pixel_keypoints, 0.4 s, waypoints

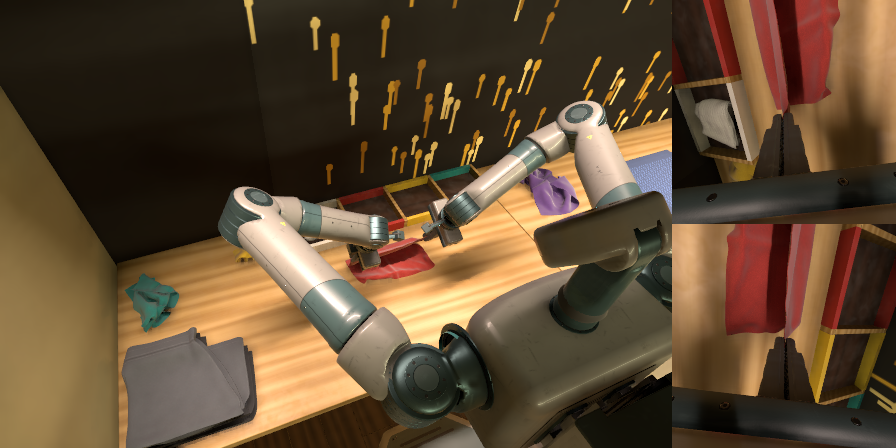R 291 39 1327, -14 30 94, -30 -92 25, 2. L 57 101 1272, -14 31 94, 30 92 -26, 2. Base. Camera 1097, -1 -68 -73

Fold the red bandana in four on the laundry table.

R610537504593542508592536504 L532572503522574508520568504 B500500500
